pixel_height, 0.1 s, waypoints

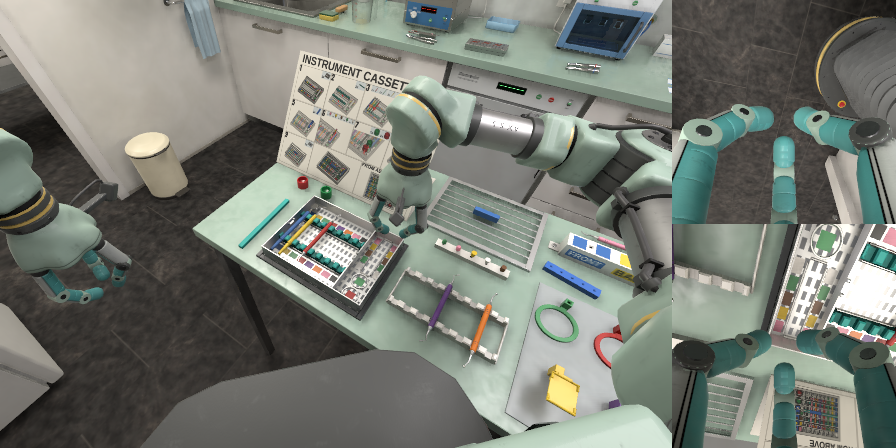R 117 454 392, 0 100 0, -68 0 73, 24, tips 0 -20 146, 17 10 146, -17 10 146. L -362 421 249, 1 100 0, 99 -1 15, 20, tips 0 18 146, 16 -9 147, -15 -9 147. Base. Head -11 49. Camera 565, 0 75 66, 100 0 0

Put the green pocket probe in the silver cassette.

R440237111499500499499t500500500i500500500m499500500 L103280143500500501501t500501501i499500500m500500500 B500500500 E498499
